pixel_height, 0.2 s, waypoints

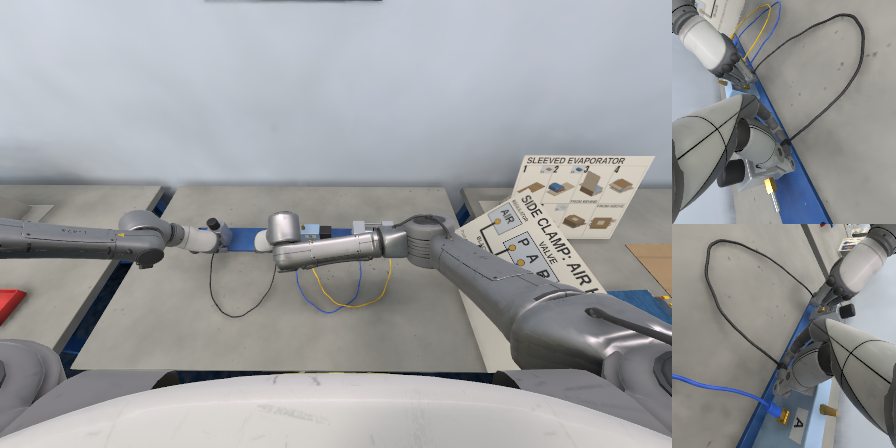R -192 664 381, 20 92 35, -98 19 5, 0, tips 18 41 122, 19 65 123, 7 49 67, -11 47 60. L -412 665 382, -19 91 36, -98 -19 -4, 0, tips 18 -41 122, 19 -64 123, 7 -48 68, -11 -47 60. Base. Head 0 53. Camera 713, 0 80 60, 100 0 0

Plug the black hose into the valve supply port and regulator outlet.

R278248050500500500501t503518492i502486493m500499500r500500500 L214248049500500500500t501486494i502512495m500500500r500500500 B500500500
